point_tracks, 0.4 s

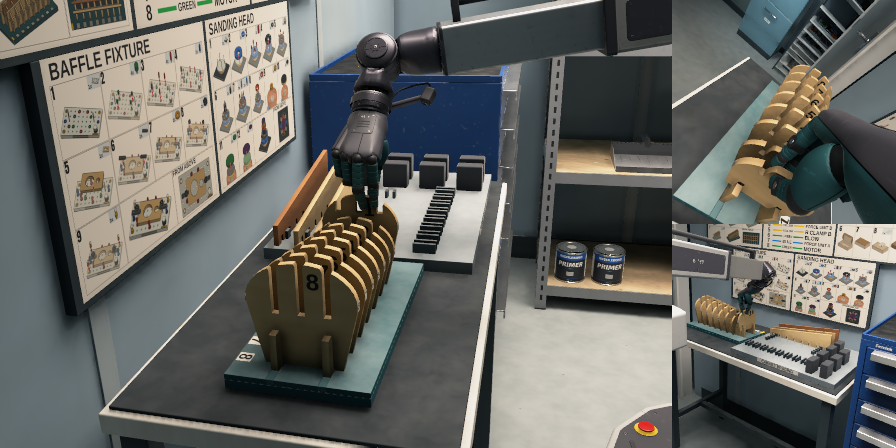R 54 -38 1124, 2 93 37, -31 36 -88, 4, tips 15 38 122, 24 56 121, 6 57 123, -8 29 65, -17 31 57. Base. Camera 518, -4 -93 -36
0: (368.6, 124.0, 1.080)
1: (371.0, 196.3, 1.135)
2: (367.0, 201.2, 1.114)
3: (0.015, 0.038, 0.122)
4: (0.024, 0.056, 0.121)
5: (0.006, 0.057, 0.123)
6: (-0.008, 0.029, 0.065)
7: (-0.017, 0.031, 0.057)
base: (0.000, 0.000, 0.000)

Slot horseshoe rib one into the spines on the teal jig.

0: (368.4, 126.9, 1.080)
1: (370.5, 199.5, 1.133)
2: (367.1, 203.7, 1.115)
3: (0.017, 0.057, 0.114)
4: (0.022, 0.047, 0.119)
5: (0.005, 0.045, 0.117)
6: (-0.008, 0.029, 0.064)
7: (-0.016, 0.031, 0.058)
